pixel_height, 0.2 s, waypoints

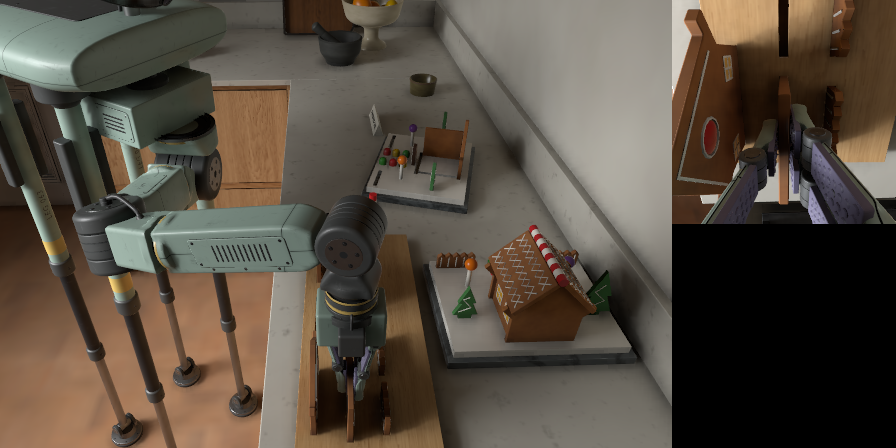R 19 601 469, 1 100 0, 100 -1 0, 8. Base. Camera 682, 0 59 81, 100 0 0

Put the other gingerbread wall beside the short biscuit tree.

R350366105500501500501 B500500500
